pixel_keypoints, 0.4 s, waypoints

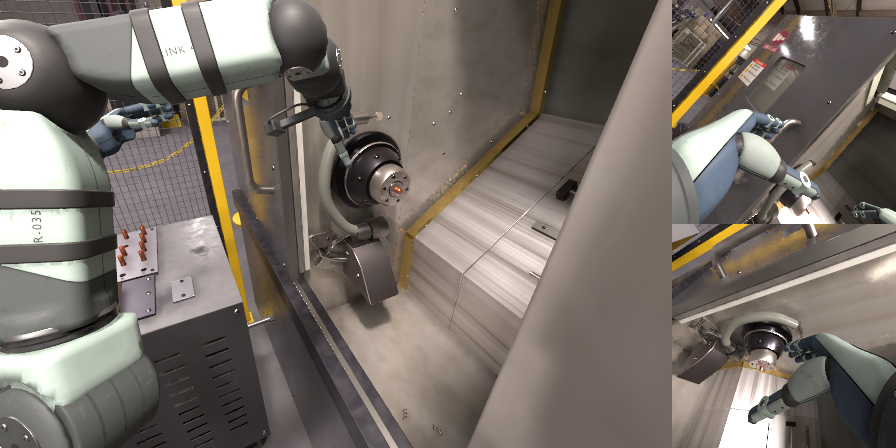R 15 -138 572, 36 66 66, -9 -68 73, 81, tips 13 -10 103, 18 89 104, 3 90 105, -11 90 102. L -322 -201 572, 96 -25 8, 23 61 -76, 81, tips 13 10 103, 18 -89 104, 3 -89 105, -11 -90 102. Camera 1513, 0 -86 -51

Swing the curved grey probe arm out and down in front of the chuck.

R466328664511402681490366645t500500500 L255356501
